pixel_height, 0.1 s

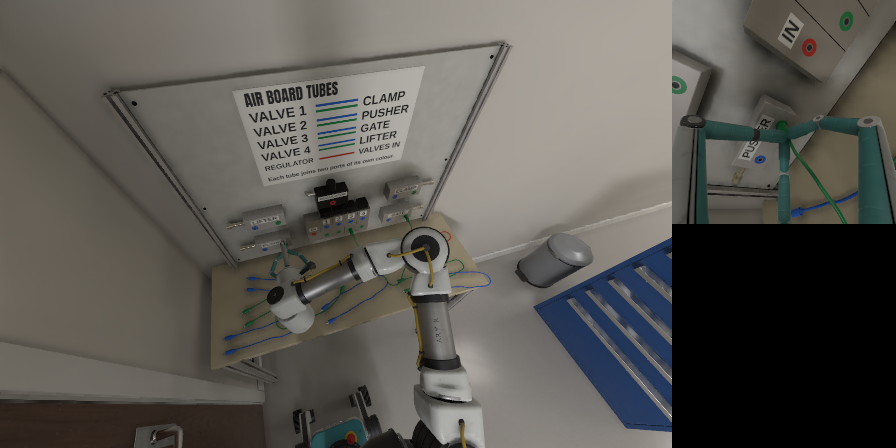R -183 748 458, -27 31 91, 9 95 -30, 3, tips 0 -3 165, 9 5 167, -8 5 167. Base. Head -16 53. Camera 868, 0 80 60, 100 0 0

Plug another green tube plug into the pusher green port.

R284243119500500500504t500510494i482489489m519489489 B500500500 E500501
